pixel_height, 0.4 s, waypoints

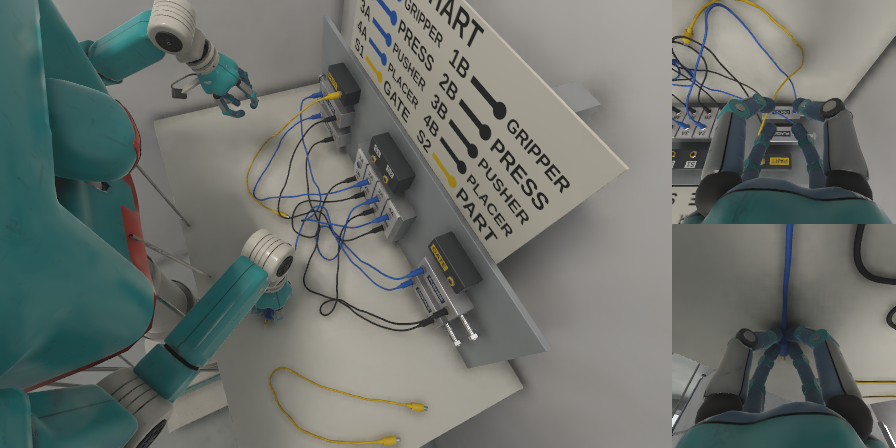R -76 750 188, -4 99 -16, 49 -12 -86, 12, tips 0 -12 123, 12 0 123, 0 14 125, -15 0 124. L -158 564 598, 39 90 17, -87 31 39, 30, tips 0 22 123, 22 0 123, 0 -22 123, -22 0 123. Base. Camera 764, 8 88 47, 100 -9 0

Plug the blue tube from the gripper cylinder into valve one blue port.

R271307013500500500488t500508496i488500494m500486493r514500493 L243102201500500500499t500501500i500500500m500500500r500500500
